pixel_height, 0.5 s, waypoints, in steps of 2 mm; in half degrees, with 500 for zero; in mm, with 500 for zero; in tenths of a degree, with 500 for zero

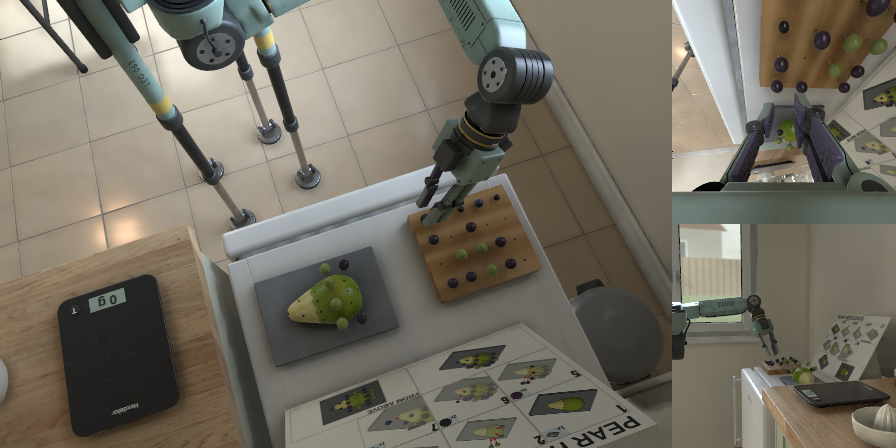R 110 746 284, -34 86 -38, 48 -18 -86, 25. Base. Camera 1699, -6 94 32, 100 6 0

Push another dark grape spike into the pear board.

R446202471526471495500 B500500500
